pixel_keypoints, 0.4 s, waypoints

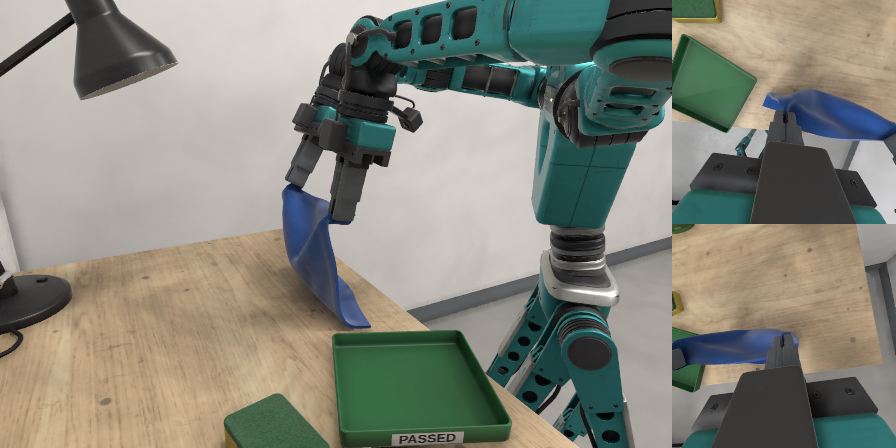R -66 -78 769, -44 90 3, -46 -26 85, 4. L 8 -19 614, -20 94 29, -42 -35 84, 5. Camera 354, 0 -94 -33

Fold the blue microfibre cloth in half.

R484398524446485514443482508 L502418513481541508487550515
